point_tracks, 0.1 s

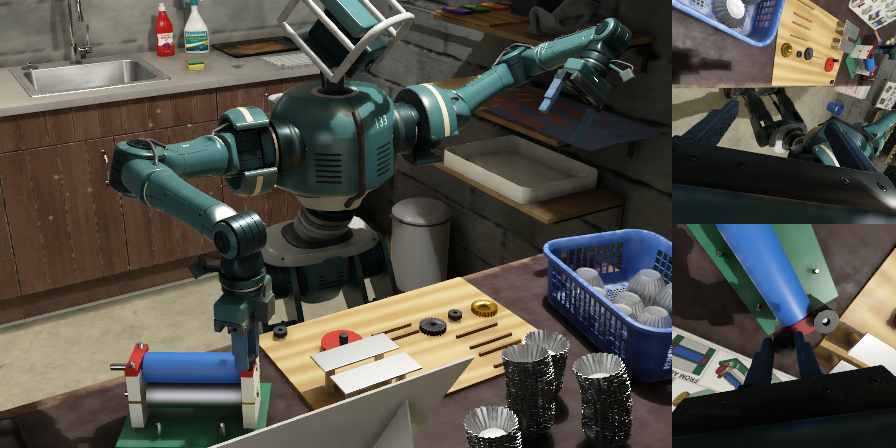R -139 206 1239, 0 91 41, 32 -39 86, 27. L 478 -217 1688, -51 86 1, -72 -42 -55, 110. Base. Camera 851, 0 -91 -42
0: (242.1, 287.8, 1.190)
1: (239.3, 363.7, 1.219)
2: (251.9, 347.6, 1.260)
10: (589.9, 71.3, 1.688)
11: (543.2, 104.8, 1.653)
12: (578.0, 135.1, 1.724)
base: (0.000, 0.000, 0.000)

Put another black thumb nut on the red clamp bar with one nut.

0: (242.3, 289.5, 1.191)
1: (243.4, 360.6, 1.232)
2: (249.5, 353.7, 1.249)
10: (590.0, 71.6, 1.687)
11: (543.3, 105.0, 1.652)
12: (578.1, 135.3, 1.724)
